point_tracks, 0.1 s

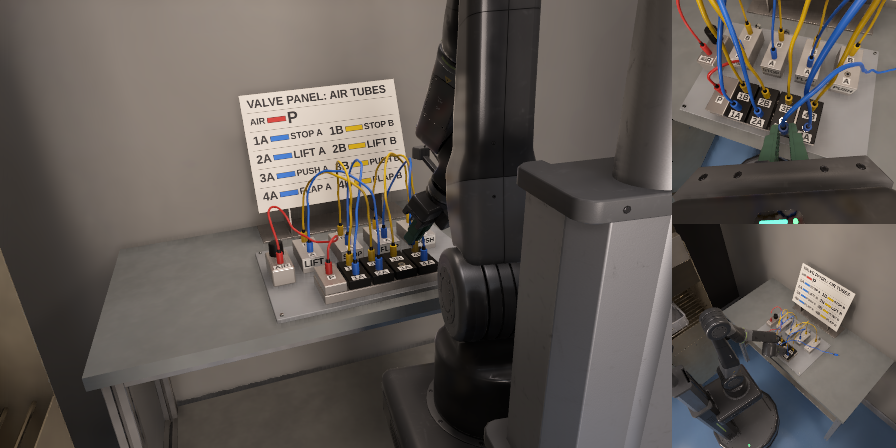R 154 22 961, -29 60 74, 79 -29 54, 13. Base. Camera 523, -7 -92 -38
0: (440.8, 194.8, 0.871)
1: (407.5, 236.7, 0.952)
2: (419.0, 231.6, 0.970)
base: (0.000, 0.000, 0.000)

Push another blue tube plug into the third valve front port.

0: (433.2, 206.1, 0.890)
1: (402.2, 244.1, 0.975)
2: (409.2, 240.9, 0.986)
